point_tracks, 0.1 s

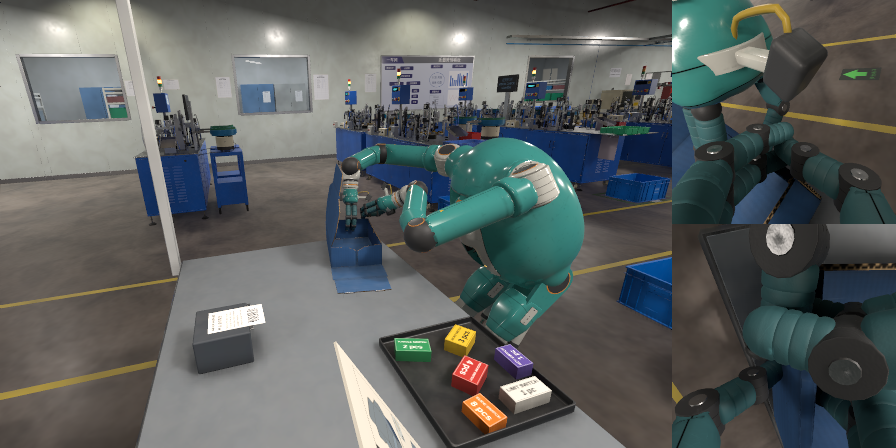R 52 13 1347, -2 100 2, 10 2 -99, 3, tips 0 -8 143, 12 12 145, -12 12 145. L 108 -36 1345, -73 33 60, 67 19 71, 0, tips 0 1 142, 12 -1 145, -12 -2 145. Base. Camera 1304, -3 -94 -33
0: (349.2, 195.1, 1.345)
1: (348.2, 226.3, 1.359)
2: (349.0, 226.5, 1.335)
3: (0.000, -0.008, 0.143)
4: (0.012, 0.012, 0.145)
5: (-0.012, 0.012, 0.145)
10: (388.9, 202.3, 1.273)
11: (364.8, 214.3, 1.353)
12: (361.6, 213.2, 1.338)
13: (0.000, 0.001, 0.142)
14: (0.012, -0.001, 0.145)
15: (-0.012, -0.002, 0.145)
base: (0.000, 0.000, 0.000)

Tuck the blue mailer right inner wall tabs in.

0: (349.1, 195.2, 1.347)
1: (348.1, 226.3, 1.359)
2: (348.9, 226.5, 1.339)
3: (0.000, 0.006, 0.136)
4: (0.012, -0.008, 0.135)
5: (-0.012, -0.011, 0.134)
10: (388.5, 204.1, 1.274)
11: (364.6, 216.5, 1.352)
12: (361.4, 215.5, 1.338)
13: (0.000, -0.015, 0.132)
14: (0.012, 0.015, 0.137)
15: (-0.012, 0.015, 0.137)
